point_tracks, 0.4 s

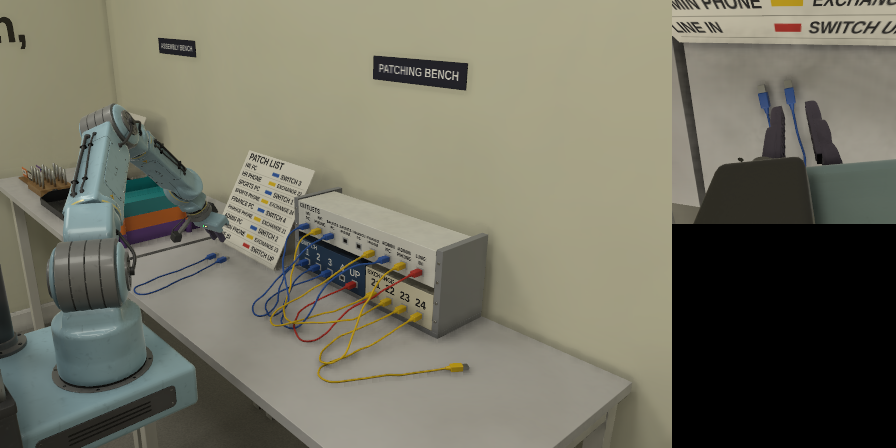R -344 33 1734, 30 68 67, 81 20 -56, 22. Base. Camera 1446, 0 -94 -33
0: (194.7, 205.1, 1.653)
1: (208.6, 233.0, 1.745)
2: (219.0, 236.1, 1.722)
base: (0.000, 0.000, 0.000)

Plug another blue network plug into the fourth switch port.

0: (193.9, 217.6, 1.664)
1: (207.6, 244.8, 1.757)
2: (218.0, 248.0, 1.734)
